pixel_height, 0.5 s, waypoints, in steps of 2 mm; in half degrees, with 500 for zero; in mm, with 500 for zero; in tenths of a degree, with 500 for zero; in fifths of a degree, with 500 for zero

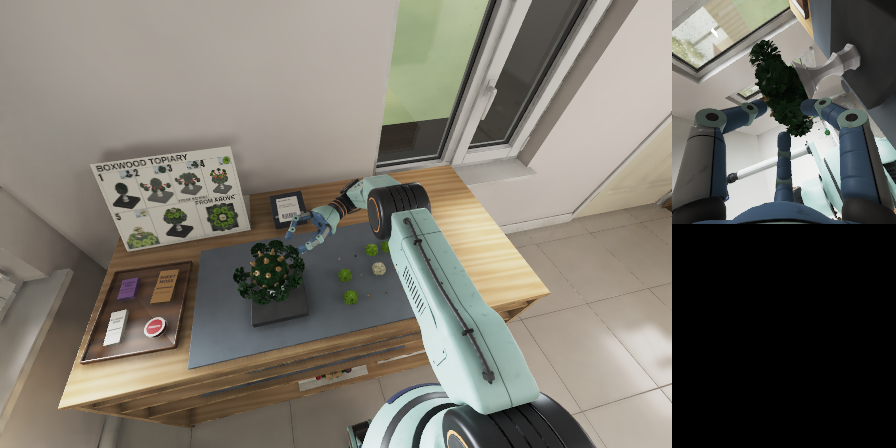R -108 618 445, -67 6 -74, 65 53 -54, 45, tips 0 -31 146, 26 15 147, -26 15 147. Base. Head -12 50. Camera 1570, 0 77 64, 100 0 0

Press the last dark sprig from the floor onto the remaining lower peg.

R344229502506536454502t500498501i502501500m498501500 B500500500
